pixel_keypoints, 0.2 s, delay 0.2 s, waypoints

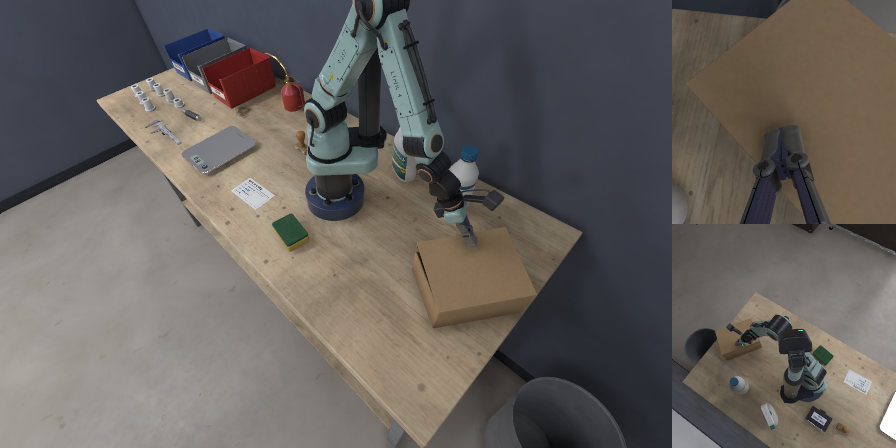R 284 31 687, 55 67 51, -38 74 -56, 0. Camera 701, -8 -63 -77

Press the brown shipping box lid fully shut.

R607474546629524545626538540
